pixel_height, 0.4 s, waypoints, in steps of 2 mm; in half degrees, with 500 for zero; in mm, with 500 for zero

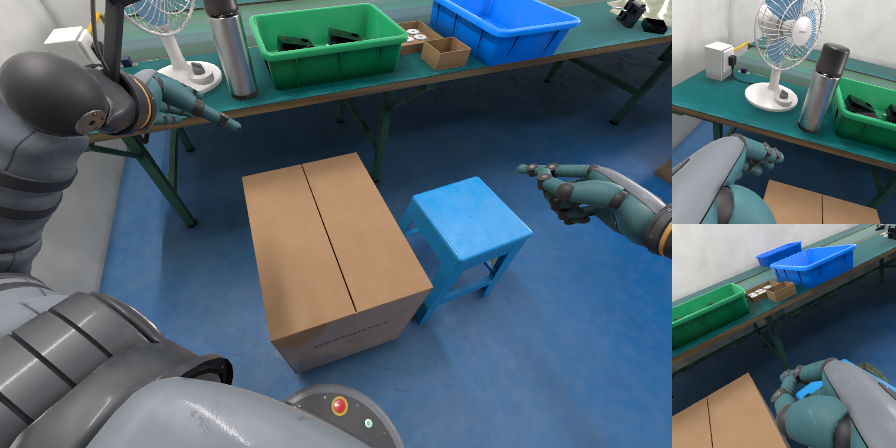R 275 300 265, -72 60 35, 46 2 89, 0, tips 33 79 94, 28 107 124, 5 40 65, -10 37 59, -22 36 57. L -195 241 399, 52 68 52, 71 -1 -70, 96, tips 15 12 123, 21 -106 124, 4 -106 125, -13 -107 122, -28 -104 102. Camera 1162, 0 81 59, 100 0 0

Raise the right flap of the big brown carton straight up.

R492234399512496489500t500499500i500504498m500500498r500500500l500500498 L212110460500500500500
